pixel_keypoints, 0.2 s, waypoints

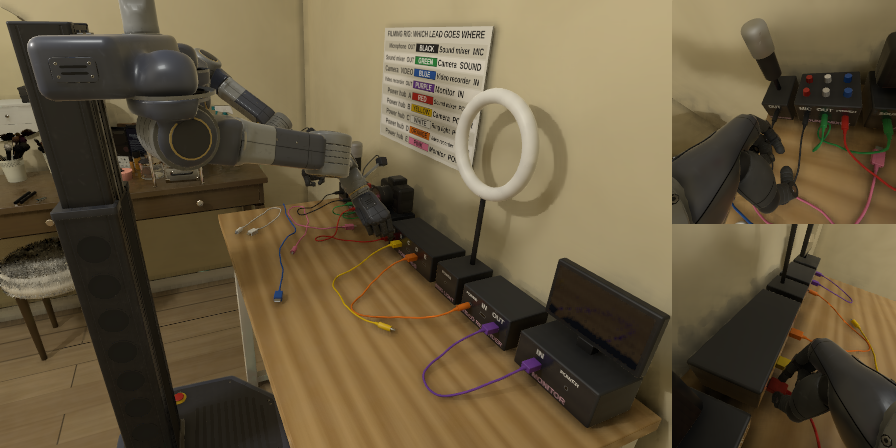R 144 31 1153, 34 77 54, 37 41 -83, 4, tips 14 32 124, 16 60 125, 6 44 66, -10 41 58, -21 40 52. L -64 -123 1358, 19 97 18, -54 25 -80, 9, tips 17 -29 107, 18 -64 108, 6 -44 74, -10 -40 66, -21 -39 59. Base. Camera 567, 0 -91 -43

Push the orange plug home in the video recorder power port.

R539464500551513497553517503t505529488i506471486m500500499r500500499l500500499 L473390500478444503481443497t500500500i500500500m500500500r500500500l500500500 B500500500
